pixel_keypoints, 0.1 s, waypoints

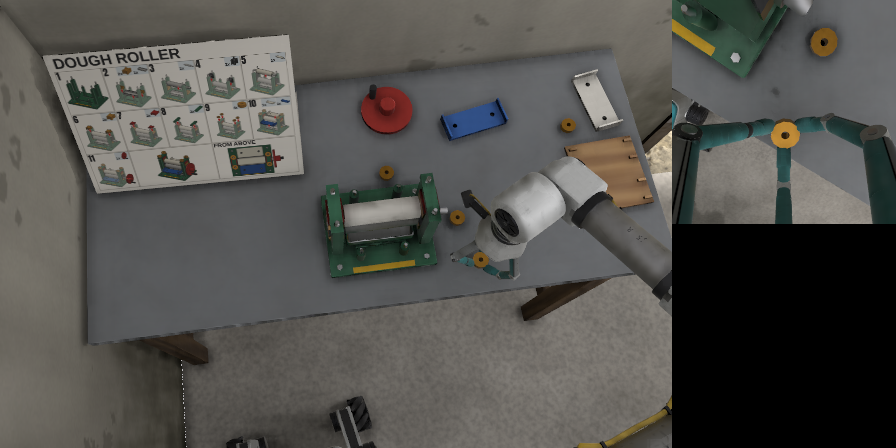R 269 68 1158, 0 31 95, 98 -19 6, 22, tips 0 -17 197, 16 10 198, -14 8 198. Base. Camera 1179, 0 -31 -95

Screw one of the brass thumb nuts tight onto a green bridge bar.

R655479403631530408646498417t500524491i465478483m534484484 B500500500
